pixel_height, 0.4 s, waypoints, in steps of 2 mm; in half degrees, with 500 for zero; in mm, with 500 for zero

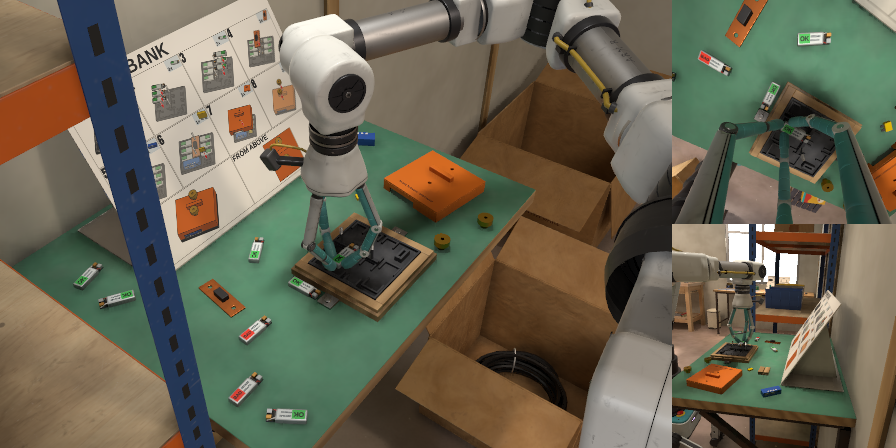R -6 689 701, 0 100 0, 62 0 79, 11, tips 0 -7 199, 12 8 199, -13 8 199. Camera 1582, 0 66 75, 100 1 0

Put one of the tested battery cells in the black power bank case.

R334263443500500500489t500505498i484495494m516495495
